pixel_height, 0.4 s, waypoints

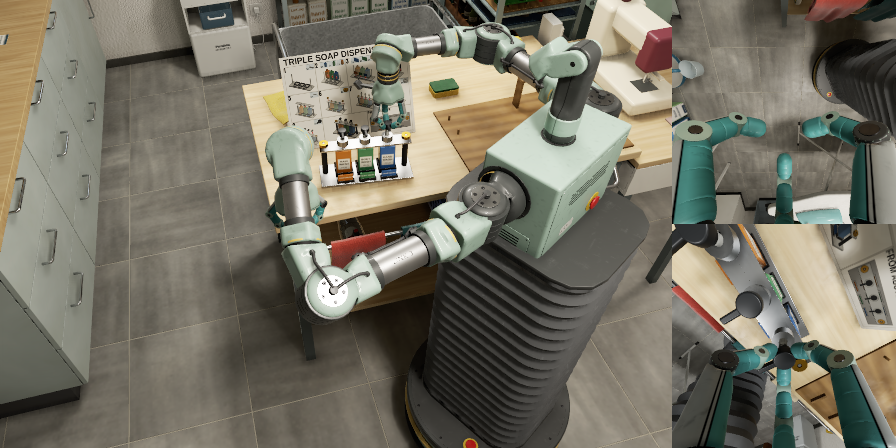R 107 1050 1357, 2 100 -1, 80 -1 60, 19, tips 0 -17 145, 15 8 146, -16 9 146. L -115 917 813, 0 100 0, 73 0 68, 44, tips 0 30 132, 26 -15 133, -26 -15 133. Base. Camera 1231, -3 74 67, 100 4 0

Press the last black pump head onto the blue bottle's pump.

R387120188500500500486t500517491i476487485m525485483 L300232314500500500499t500500500i500500500m500500500 B500500500
